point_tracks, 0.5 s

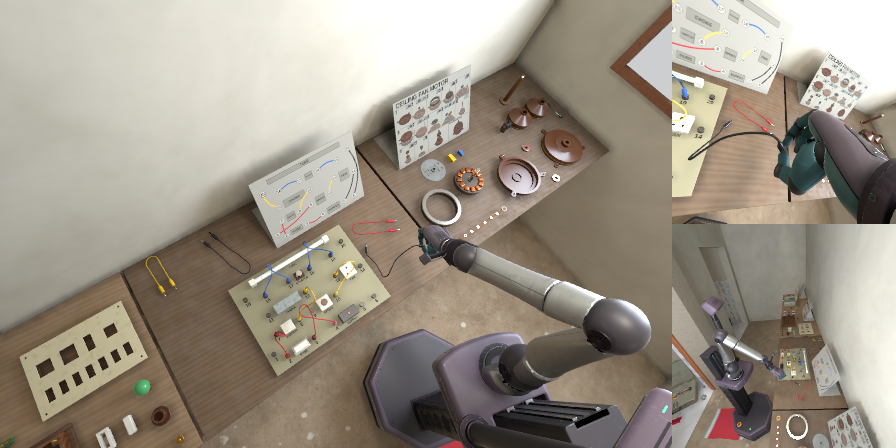R 280 73 1183, -14 41 90, -22 -90 37, 1, tips 17 35 106, 18 57 109, 6 44 67, -10 42 59, -22 41 53. Base. Camera 1323, 9 -40 -91
0: (435.6, 231.3, 1.075)
1: (422.1, 248.4, 1.179)
2: (420.2, 242.6, 1.187)
3: (0.017, 0.035, 0.106)
4: (0.018, 0.057, 0.109)
5: (0.006, 0.044, 0.067)
6: (-0.010, 0.042, 0.059)
7: (-0.022, 0.041, 0.053)
base: (0.000, 0.000, 0.000)

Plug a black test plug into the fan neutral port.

0: (441.1, 226.4, 1.086)
1: (427.8, 243.6, 1.191)
2: (425.9, 238.0, 1.198)
3: (0.018, 0.038, 0.105)
4: (0.019, 0.052, 0.106)
7: (-0.021, 0.041, 0.053)
